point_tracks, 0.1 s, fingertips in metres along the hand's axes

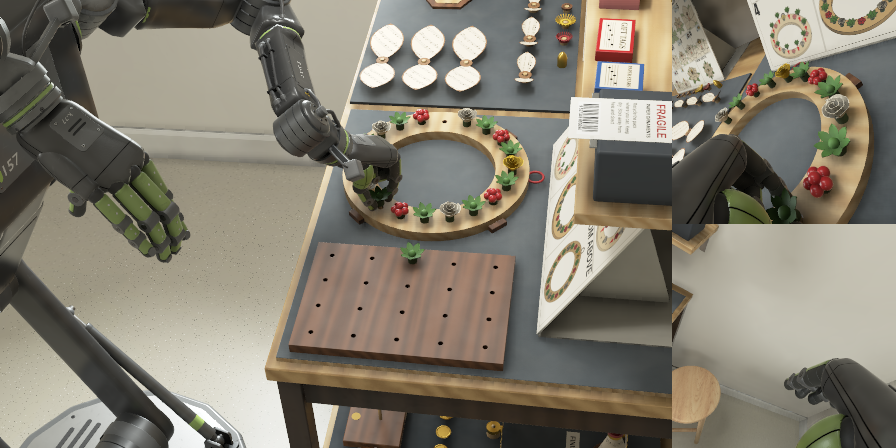R -204 -4 1092, 9 73 68, 90 23 -37, 96, tips 15 -12 123, 21 106 124, 4 106 125, -13 107 122, -28 104 102. L 71 -41 1764, 14 71 69, -82 47 -32, 7, tips 15 -30 124, 16 -59 125, 7 -45 63, -10 -43 56, -23 -42 51. Base. Camera 1217, -9 -73 -68
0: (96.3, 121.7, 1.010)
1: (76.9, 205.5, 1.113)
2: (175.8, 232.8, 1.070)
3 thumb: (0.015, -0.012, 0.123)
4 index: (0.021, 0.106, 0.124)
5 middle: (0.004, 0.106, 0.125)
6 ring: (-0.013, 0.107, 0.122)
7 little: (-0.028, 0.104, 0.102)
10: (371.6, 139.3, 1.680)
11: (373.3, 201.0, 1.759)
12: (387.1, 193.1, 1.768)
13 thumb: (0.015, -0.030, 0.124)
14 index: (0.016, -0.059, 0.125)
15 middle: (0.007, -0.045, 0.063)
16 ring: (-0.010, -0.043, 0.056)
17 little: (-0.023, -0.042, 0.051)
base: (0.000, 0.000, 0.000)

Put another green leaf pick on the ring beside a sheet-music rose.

0: (96.1, 121.9, 1.010)
1: (76.9, 205.6, 1.113)
2: (175.8, 232.9, 1.070)
10: (371.6, 139.3, 1.680)
11: (372.6, 201.4, 1.759)
12: (387.8, 192.7, 1.768)
13 thumb: (0.015, -0.027, 0.124)
14 index: (0.016, -0.062, 0.125)
17 little: (-0.021, -0.041, 0.051)
